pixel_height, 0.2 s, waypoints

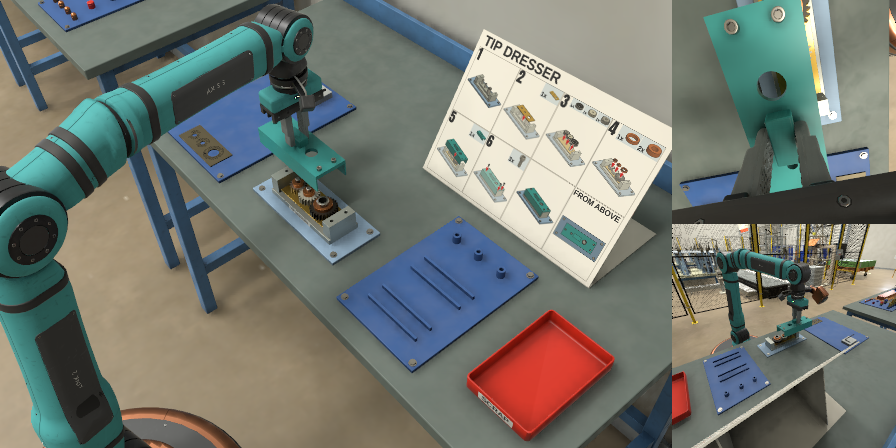R -137 880 1079, 0 100 0, -79 0 -61, 22. Camera 1018, -5 72 69, 100 7 0

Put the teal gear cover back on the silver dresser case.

R304158132500499500488
